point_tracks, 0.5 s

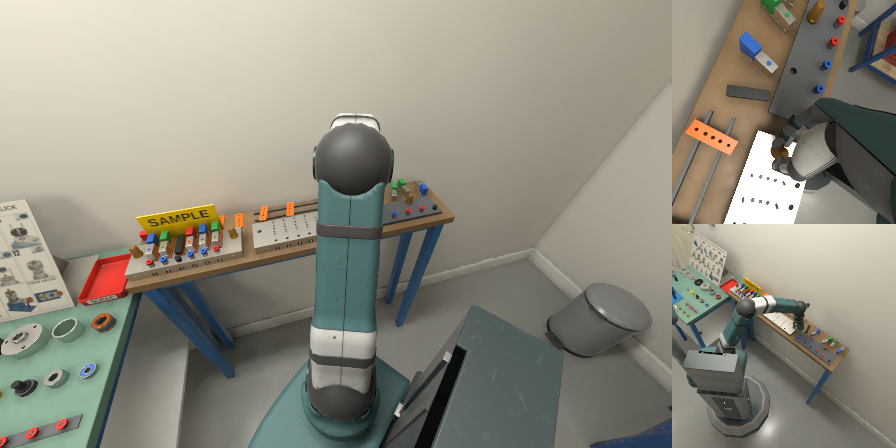R 16 -53 832, -60 52 61, 80 47 38, 15, tips 8 32 123, 22 53 122, 7 71 125. Base. Head -53 44. Camera 600, 0 -72 -70
0: (364.7, 183.8, 0.760)
1: (335.7, 203.9, 0.826)
2: (344.3, 209.3, 0.839)
3: (0.008, 0.032, 0.123)
4: (0.022, 0.053, 0.122)
5: (0.007, 0.071, 0.125)
base: (0.000, 0.000, 0.000)
head: (-0.924, 0.768)

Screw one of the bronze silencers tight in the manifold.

0: (359.2, 194.5, 0.724)
1: (338.5, 206.0, 0.827)
2: (342.0, 211.1, 0.827)
3: (0.023, 0.067, 0.106)
4: (0.021, 0.048, 0.120)
5: (0.005, 0.048, 0.116)
